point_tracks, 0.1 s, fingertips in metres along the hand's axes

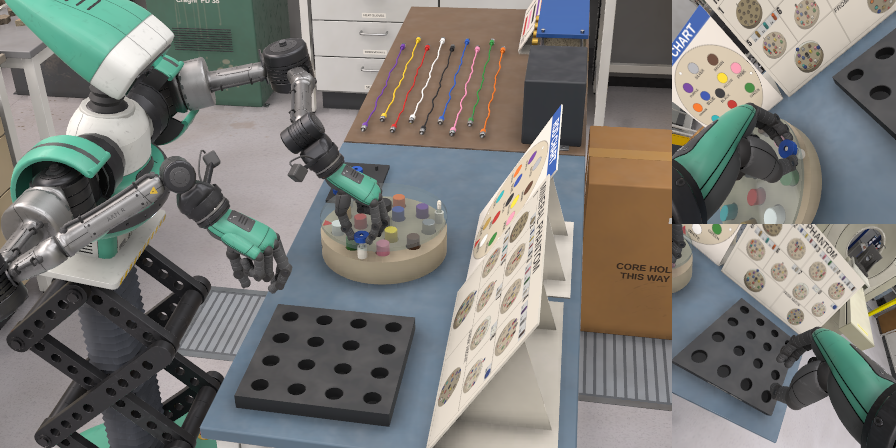R -121 91 1524, 5 86 51, 98 5 -19, 31, tips 15 24 124, 23 70 125, 6 70 125, -10 40 66, -22 39 59. L 47 19 1789, 5 85 52, -97 -9 24, 20, tips 17 -29 124, 24 -64 125, 6 -64 125, -10 -40 62, -21 -39 56. Base. Camera 1039, -5 -85 -52
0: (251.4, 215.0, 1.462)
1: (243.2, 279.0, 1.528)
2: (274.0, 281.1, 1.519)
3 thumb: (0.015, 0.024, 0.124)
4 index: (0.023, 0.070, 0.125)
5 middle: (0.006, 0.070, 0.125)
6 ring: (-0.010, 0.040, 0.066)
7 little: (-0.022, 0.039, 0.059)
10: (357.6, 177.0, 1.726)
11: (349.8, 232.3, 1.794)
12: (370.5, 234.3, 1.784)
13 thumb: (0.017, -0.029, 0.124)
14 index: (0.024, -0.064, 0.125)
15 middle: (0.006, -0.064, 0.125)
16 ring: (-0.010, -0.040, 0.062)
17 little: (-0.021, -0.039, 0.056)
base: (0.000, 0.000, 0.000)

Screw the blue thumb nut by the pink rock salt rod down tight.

0: (251.2, 215.1, 1.462)
1: (243.2, 279.1, 1.528)
2: (273.7, 281.2, 1.519)
4 index: (0.023, 0.069, 0.125)
10: (357.3, 177.0, 1.727)
11: (354.9, 231.3, 1.797)
12: (364.7, 235.9, 1.781)
13 thumb: (0.016, -0.047, 0.118)
14 index: (0.022, -0.054, 0.122)
15 middle: (0.006, -0.056, 0.122)
16 ring: (-0.010, -0.040, 0.059)
17 little: (-0.021, -0.039, 0.054)
